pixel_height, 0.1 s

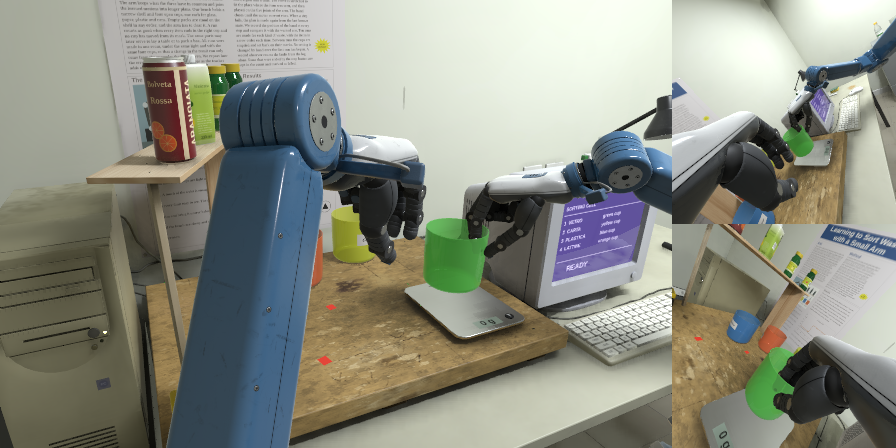R 295 378 865, -30 94 15, -79 -33 52, 0, tips 21 58 176, 33 78 177, 9 78 177, -14 61 79, -31 59 72. L 75 240 580, 19 92 34, -45 39 -80, 27, tips 21 -42 176, 34 -91 178, 8 -91 178, -14 -57 93, -31 -55 84. Camera 542, 0 35 94, 100 1 0

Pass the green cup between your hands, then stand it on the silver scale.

R489254143501507499501t502523491i498489496m499488494r500500500l501500500 L393237302500500500501t500500500i500500500m500500500r500500500l501500499
